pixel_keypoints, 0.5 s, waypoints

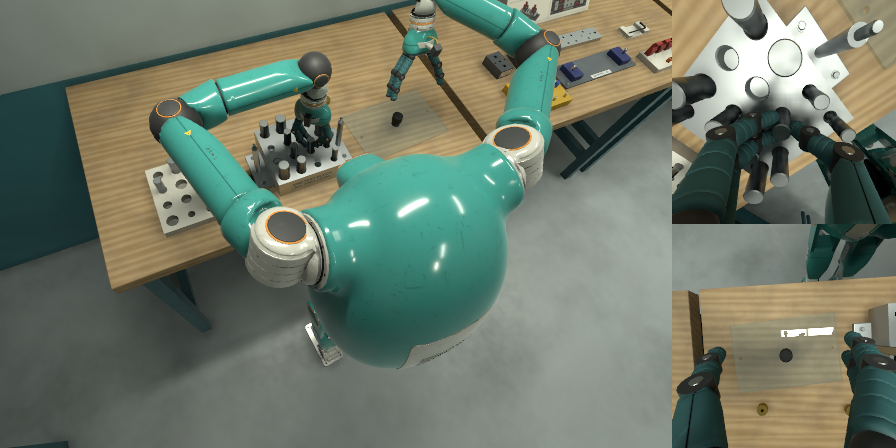R 211 -362 1008, 6 70 71, -91 34 -25, 126, tips 0 -75 146, 12 74 147, -12 74 147. L -64 -218 1009, -8 44 89, 94 34 -8, 9, tips 0 13 145, 12 -13 146, -12 -13 146. Base. Camera 1771, 8 -44 -89

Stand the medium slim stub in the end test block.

R583223500m500500500 L476325493481377493469371494t500505500i500495500m500495500
